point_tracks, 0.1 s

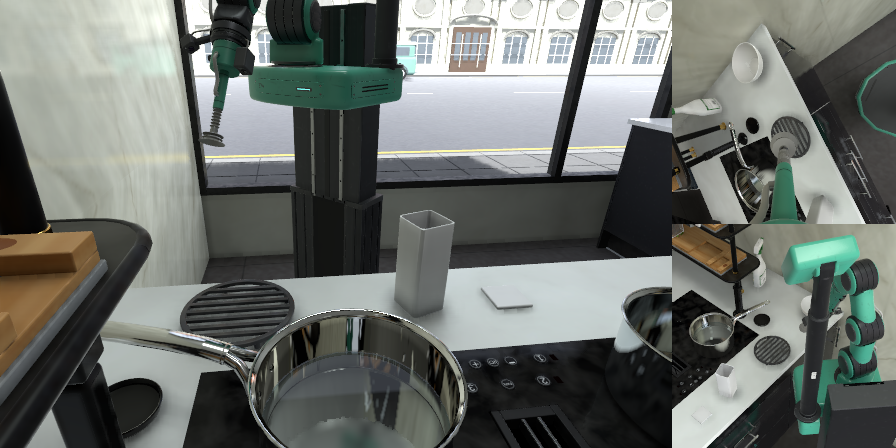R -213 -139 687, -14 99 -9, 27 13 96, 40. Camera 400, 1 -92 -40
0: (222.6, 75.2, 0.697)
1: (200.6, 136.1, 0.658)
2: (220.3, 147.3, 0.715)

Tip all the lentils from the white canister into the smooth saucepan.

0: (240.5, 100.7, 0.706)
1: (229.5, 155.2, 0.644)
2: (236.5, 170.4, 0.701)
